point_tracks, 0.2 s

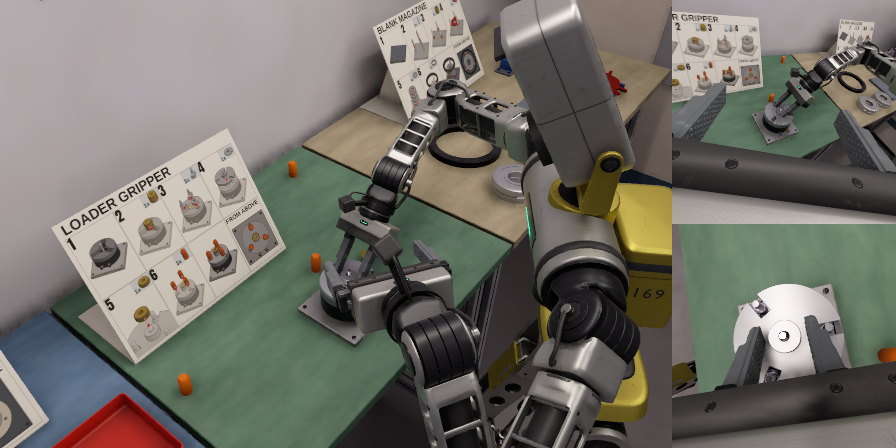R 25 96 1262, -38 91 16, -77 -41 49, 41. L 51 47 822, -24 -36 90, 96 -22 17, 110. Base. Camera 990, -1 -76 -64
0: (371.8, 216.2, 1.243)
1: (360.1, 278.9, 1.247)
2: (335.8, 264.9, 1.277)
10: (406.8, 304.6, 0.714)
11: (422.2, 248.2, 0.833)
12: (325.8, 271.8, 0.811)
base: (0.000, 0.000, 0.000)

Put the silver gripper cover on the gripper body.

0: (371.9, 215.7, 1.242)
1: (361.2, 279.0, 1.245)
2: (334.9, 263.9, 1.278)
